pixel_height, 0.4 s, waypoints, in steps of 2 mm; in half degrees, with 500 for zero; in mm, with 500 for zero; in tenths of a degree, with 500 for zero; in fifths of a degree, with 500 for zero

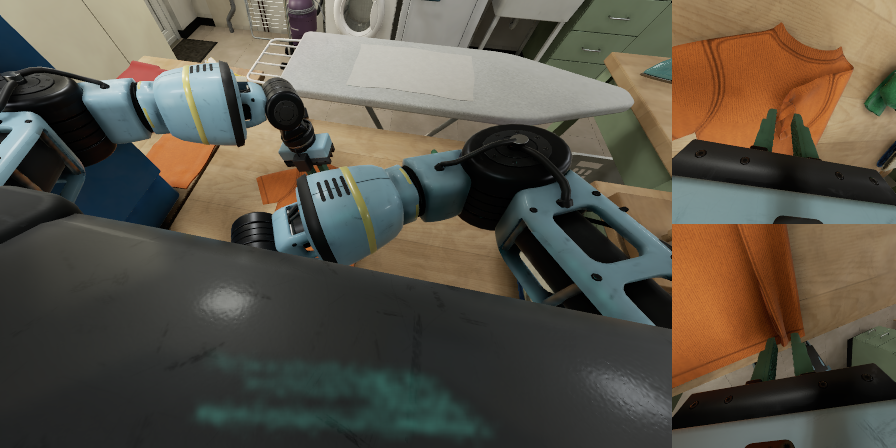R -25 468 91, 36 93 -8, 91 -37 -19, 20. L -36 463 367, 30 95 -6, 93 -31 -20, 22. Base. Head 11 63. Camera 1321, 0 89 46, 100 0 0

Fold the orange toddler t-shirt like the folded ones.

R319284441506500527500 L318170444506500525500 E501500
